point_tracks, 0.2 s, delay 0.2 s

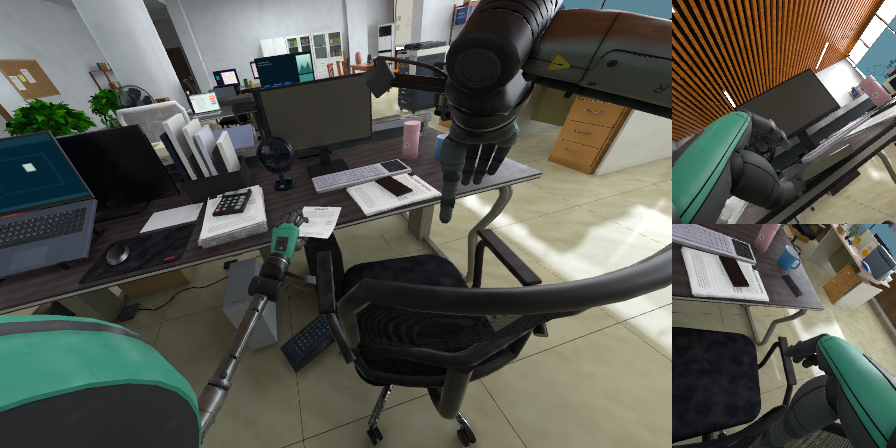R 180 -46 356, 12 79 60, 50 -57 65, 96, tips 15 -12 123, 21 106 124, 4 106 125, -13 107 122, -28 104 102. L -98 20 711, 26 -16 95, -1 99 17, 47, tips 19 -23 125, 22 -76 126, 4 -93 126, -12 -93 121, -26 -91 108. Camera 1221, -12 -79 -60
0: (470.5, 107.7, 0.284)
1: (445.0, 213.2, 0.318)
2: (458.1, 176.4, 0.393)
3: (0.015, -0.012, 0.123)
4: (0.021, 0.106, 0.124)
5: (0.004, 0.106, 0.125)
6: (-0.013, 0.107, 0.122)
7: (-0.028, 0.104, 0.102)
10: (284.6, 238.3, 0.597)
11: (303.1, 240.2, 0.717)
12: (302.9, 218.9, 0.705)
13: (0.019, -0.023, 0.125)
14: (0.022, -0.076, 0.126)
15: (0.004, -0.093, 0.126)
16: (-0.012, -0.093, 0.121)
17: (-0.026, -0.091, 0.108)

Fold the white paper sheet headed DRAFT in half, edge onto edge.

0: (470.4, 107.7, 0.284)
1: (444.9, 213.1, 0.318)
2: (458.1, 176.4, 0.393)
10: (284.6, 238.3, 0.597)
11: (303.1, 236.9, 0.715)
12: (302.9, 222.2, 0.707)
13: (0.020, -0.042, 0.123)
14: (0.021, -0.060, 0.124)
15: (0.004, -0.107, 0.125)
16: (-0.012, -0.102, 0.122)
17: (-0.027, -0.101, 0.104)
